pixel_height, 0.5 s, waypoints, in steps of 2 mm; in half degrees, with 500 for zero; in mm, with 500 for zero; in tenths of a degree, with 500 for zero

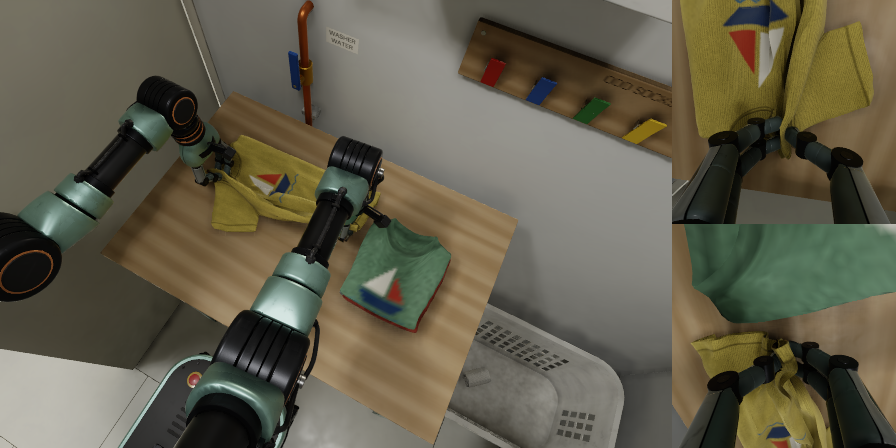R 37 759 331, -1 100 -1, -56 -1 -83, 0, tips 0 -6 142, 12 7 144, -12 9 145. L -239 760 456, 11 99 4, -43 8 -90, 0, tips 0 9 143, 12 -9 145, -12 -8 144. Base. Camera 1608, 2 91 40, 100 -2 0

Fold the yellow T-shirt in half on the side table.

R351211437509500495501t500521487i500482491m500481490 L221157436504500498500t500478487i500519490m500518491 B500500500
